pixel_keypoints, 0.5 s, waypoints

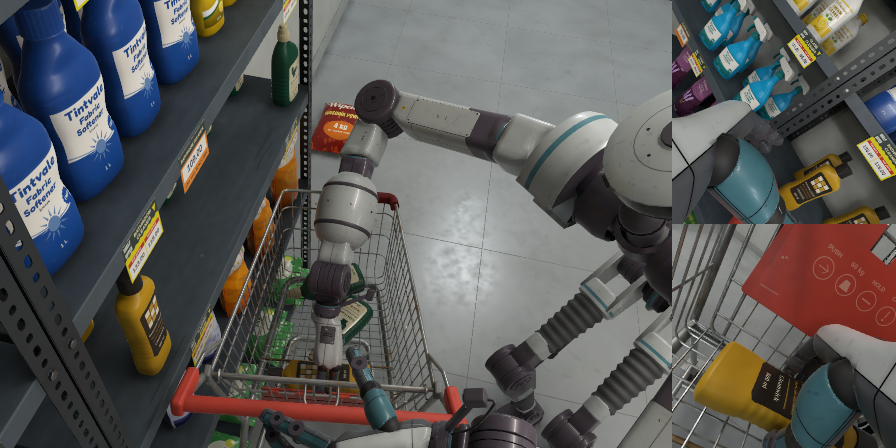R -19 369 1520, -7 72 69, -10 68 -72, 70, tips 21 16 153, 30 106 155, 6 108 154. L -28 223 840, -61 -49 63, 77 -53 34, 119, tips 21 13 152, 30 -130 154, 6 -130 154. Camera 1923, 4 -67 -74

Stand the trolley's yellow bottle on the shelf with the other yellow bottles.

R513622392494645396492688401t503537492i500477498m500488499 L536839500
